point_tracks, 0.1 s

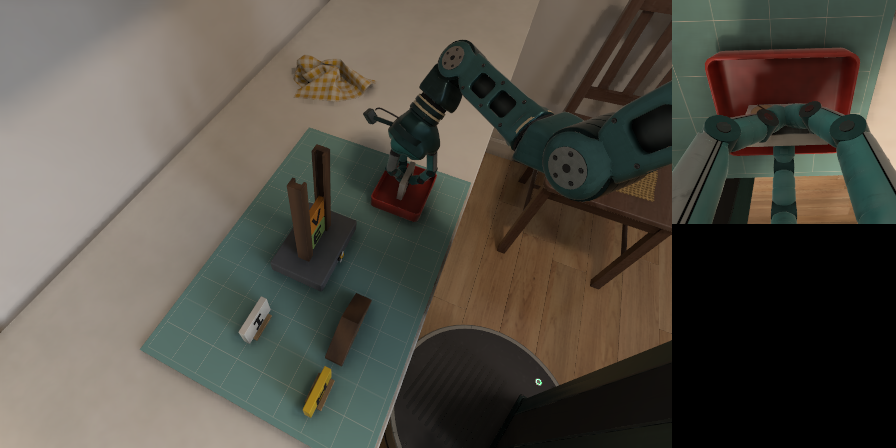R 142 -104 789, -3 53 84, 84 -44 31, 5, tips 0 -5 152, 6 3 152, -18 11 151. Camera 664, 1 -56 -83
0: (414.3, 131.6, 0.688)
1: (397.7, 176.2, 0.785)
2: (407.0, 171.4, 0.793)
3: (0.000, -0.005, 0.152)
4: (0.006, 0.003, 0.152)
5: (-0.018, 0.011, 0.151)

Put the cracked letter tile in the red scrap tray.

0: (413.7, 135.8, 0.695)
1: (395.5, 179.9, 0.791)
2: (407.4, 173.9, 0.801)
3: (0.000, 0.016, 0.139)
4: (-0.018, -0.011, 0.133)
5: (0.005, -0.002, 0.137)
